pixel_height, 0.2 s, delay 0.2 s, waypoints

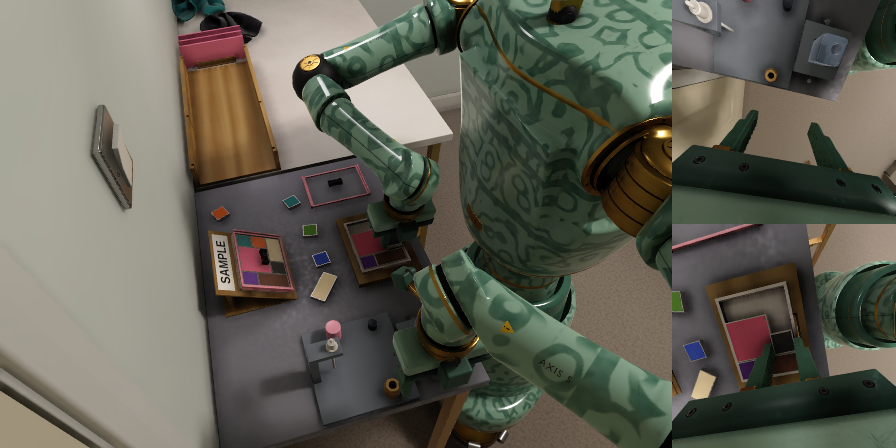R 80 708 567, -6 98 20, 96 0 27, 28. L 102 614 250, 0 100 0, 97 0 26, 70. Base. Camera 746, -4 76 65, 100 5 0

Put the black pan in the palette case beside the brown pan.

R394240036500500500490 L432377132501499499500 B500500500
